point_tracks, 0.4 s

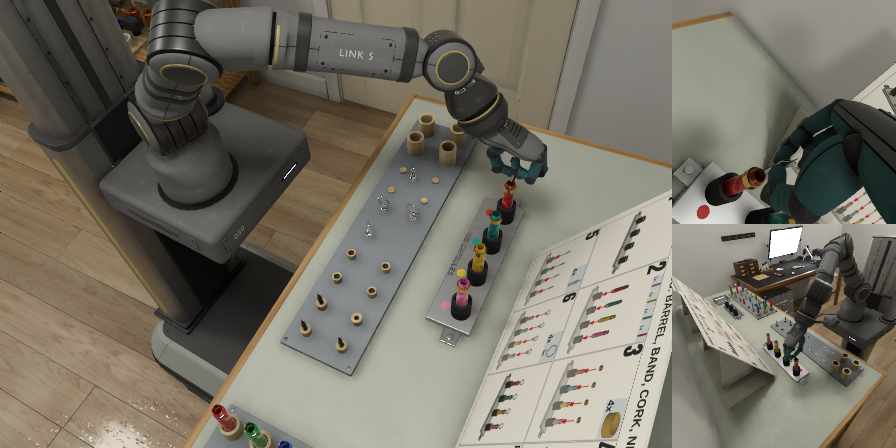R 253 -64 851, 11 58 81, 87 33 -36, 0, tips 15 30 91, 16 44 92, 5 37 56. Base. Camera 1636, -12 -58 -80
0: (526.5, 116.4, 0.754)
1: (507.5, 175.9, 0.854)
2: (521.4, 180.2, 0.847)
3: (0.015, 0.030, 0.091)
4: (0.016, 0.044, 0.092)
5: (0.005, 0.037, 0.056)
base: (0.000, 0.000, 0.000)

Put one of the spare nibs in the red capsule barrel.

0: (525.9, 120.3, 0.761)
1: (507.1, 178.8, 0.861)
2: (521.0, 183.1, 0.854)
3: (0.015, 0.032, 0.089)
4: (0.017, 0.041, 0.091)
